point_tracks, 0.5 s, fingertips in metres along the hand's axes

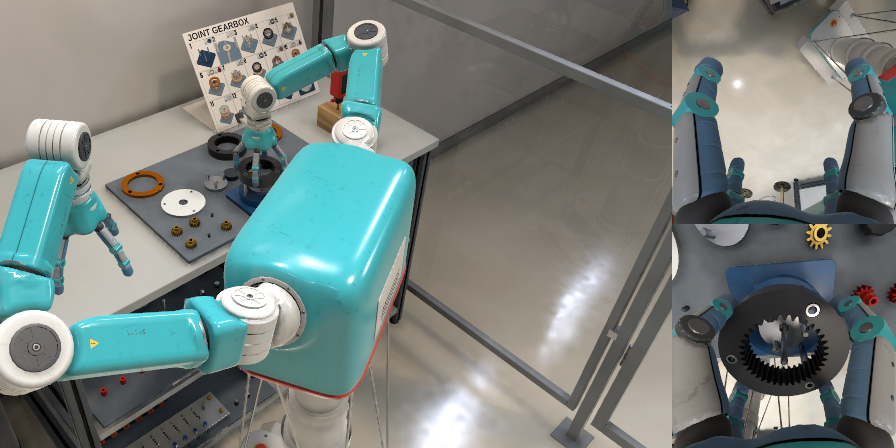R -194 -142 1692, -6 77 64, 99 10 -4, 106, tips 0 -60 124, 60 0 124, 0 60 124, -60 0 124. L -397 53 1057, -6 77 64, 33 -59 74, 126, tips 0 73 123, 73 0 123, 0 -73 123, -73 0 123. Base. Camera 1947, 6 -77 -64
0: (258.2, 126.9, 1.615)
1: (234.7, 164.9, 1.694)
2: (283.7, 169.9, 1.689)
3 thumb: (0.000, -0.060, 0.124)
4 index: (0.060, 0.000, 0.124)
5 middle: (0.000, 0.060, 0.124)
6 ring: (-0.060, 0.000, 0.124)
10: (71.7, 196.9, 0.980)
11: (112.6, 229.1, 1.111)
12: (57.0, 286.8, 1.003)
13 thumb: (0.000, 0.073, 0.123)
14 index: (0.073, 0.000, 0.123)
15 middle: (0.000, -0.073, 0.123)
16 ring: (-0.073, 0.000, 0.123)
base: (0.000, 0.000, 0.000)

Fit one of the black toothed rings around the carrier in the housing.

0: (258.3, 131.3, 1.622)
1: (237.7, 169.2, 1.700)
2: (280.7, 173.6, 1.696)
3 thumb: (0.000, -0.051, 0.125)
4 index: (0.044, 0.000, 0.126)
5 middle: (0.000, 0.042, 0.125)
6 ring: (-0.043, 0.000, 0.126)
10: (71.8, 197.0, 0.980)
11: (112.6, 229.2, 1.110)
12: (57.1, 286.8, 1.003)
